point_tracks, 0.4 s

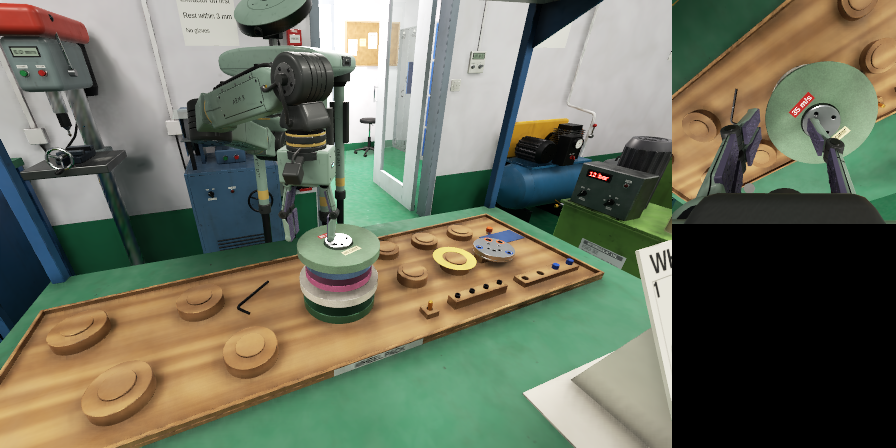R -45 10 549, 1 89 45, 98 8 -19, 60. Base. Camera 418, -1 -89 -45
0: (306.5, 163.2, 0.495)
1: (289.2, 226.7, 0.556)
2: (331.9, 230.2, 0.541)
base: (0.000, 0.000, 0.000)

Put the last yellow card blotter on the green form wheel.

0: (306.2, 160.0, 0.493)
1: (288.9, 224.1, 0.554)
2: (331.8, 227.6, 0.539)
